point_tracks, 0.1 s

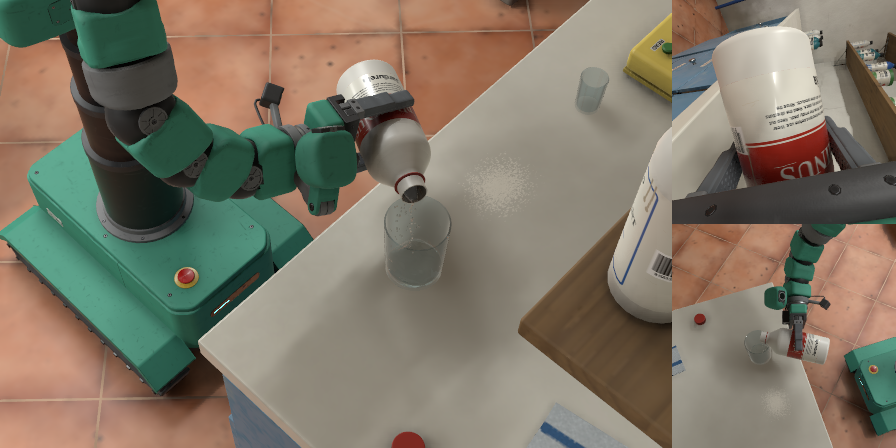R 72 -119 1325, 86 -26 43, 16 -67 -73, 79. Camera 1171, -1 -55 -84
0: (308.0, 148.8, 1.274)
1: (385.8, 154.9, 1.361)
2: (401.8, 95.7, 1.289)

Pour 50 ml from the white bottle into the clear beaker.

0: (307.8, 148.4, 1.273)
1: (386.4, 151.4, 1.357)
2: (400.8, 98.6, 1.292)
